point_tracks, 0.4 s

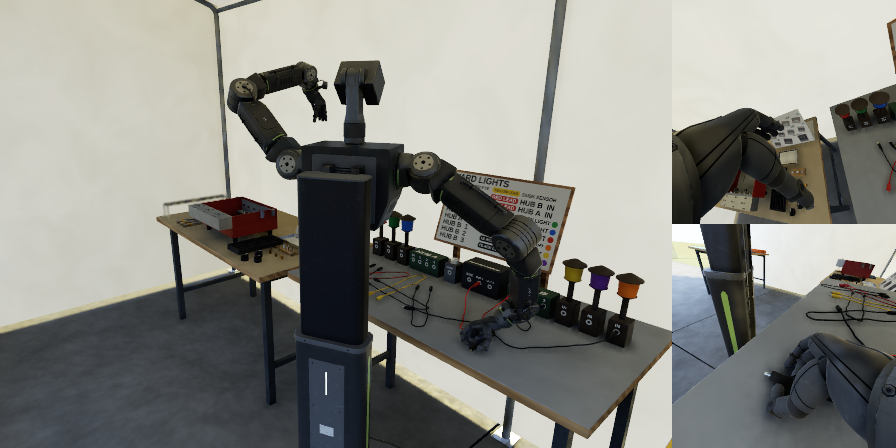R 414 378 1367, -37 92 -15, -73 -19 65, 15, tips 14 20 91, 14 59 92, 5 37 62, -8 34 55, -18 33 50. L -65 -420 1809, 0 96 28, -38 26 -89, 81, tips 13 10 103, 18 -89 104, 3 -90 105, -11 -90 102, -24 -88 86. Base. Camera 1570, 0 -96 -28
0: (483.9, 310.1, 1.385)
1: (476.7, 349.6, 1.355)
2: (465.8, 345.3, 1.378)
3: (0.014, 0.020, 0.091)
4: (0.014, 0.059, 0.092)
5: (0.005, 0.037, 0.062)
6: (-0.008, 0.034, 0.055)
7: (-0.018, 0.033, 0.050)
10: (318.4, 87.3, 1.775)
11: (313.4, 119.2, 1.764)
12: (323.7, 117.9, 1.854)
13: (0.013, 0.010, 0.103)
14: (0.018, -0.089, 0.104)
15: (0.003, -0.090, 0.105)
16: (-0.011, -0.090, 0.102)
17: (-0.024, -0.088, 0.086)
base: (0.000, 0.000, 0.000)

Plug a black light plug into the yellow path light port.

0: (483.7, 310.6, 1.385)
1: (476.5, 350.2, 1.356)
2: (465.6, 345.9, 1.379)
3: (0.015, 0.020, 0.091)
5: (0.005, 0.037, 0.063)
10: (318.4, 87.3, 1.775)
11: (313.5, 119.2, 1.764)
12: (323.8, 117.8, 1.854)
base: (0.000, 0.000, 0.001)
